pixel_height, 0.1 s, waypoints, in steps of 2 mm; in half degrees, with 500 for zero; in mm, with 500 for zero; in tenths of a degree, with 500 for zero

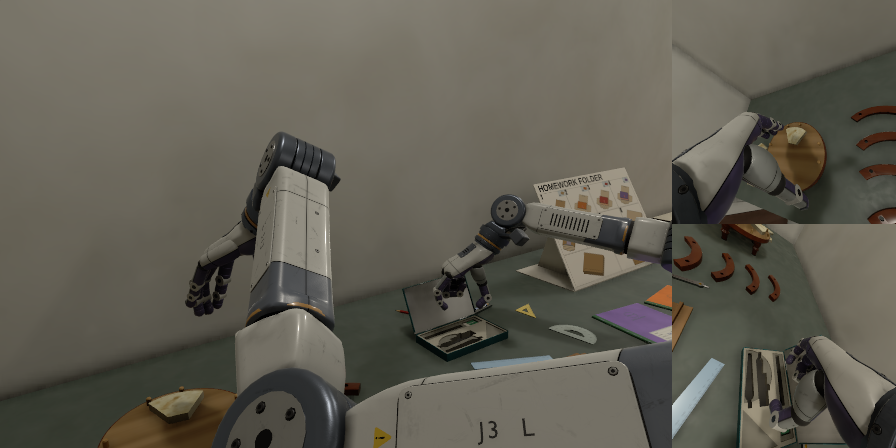R 248 456 970, 0 100 -6, -100 0 -1, 38, tips 15 10 115, 15 83 116, 6 43 74, -10 41 66, -22 39 59. L -133 280 614, 0 100 0, 87 0 -49, 96, tips 15 12 123, 21 -106 124, 4 -106 125, -13 -107 122, -28 -104 102. Base. Camera 1296, -1 26 97, 100 4 0

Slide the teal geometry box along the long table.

R460310417506473500499t501500500i500500500m500500500r500500500l500500500 L246309508 B500500501
